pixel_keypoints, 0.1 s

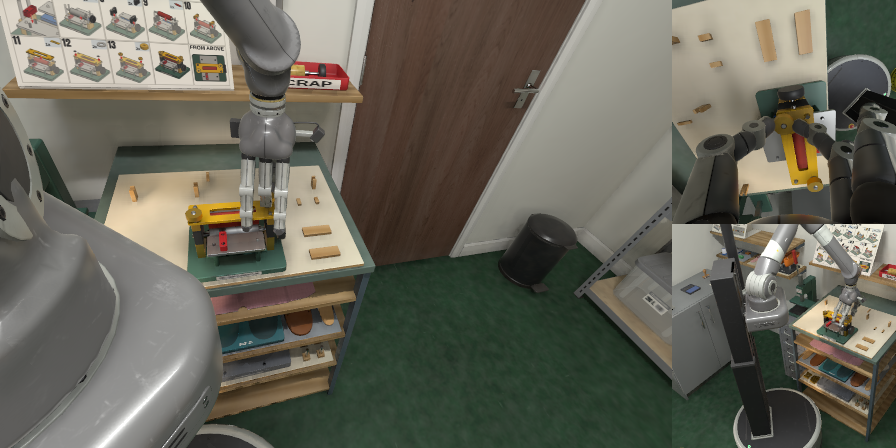R -141 -67 680, -13 74 66, 6 67 -74, 22, tips 0 -24 175, 30 106 172, 0 21 178, -30 96 176. Base. Camera 1374, 13 -74 -66

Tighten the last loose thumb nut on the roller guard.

R431371499436445491428455508t500513495i500502499m500480492r500500500 B500500500
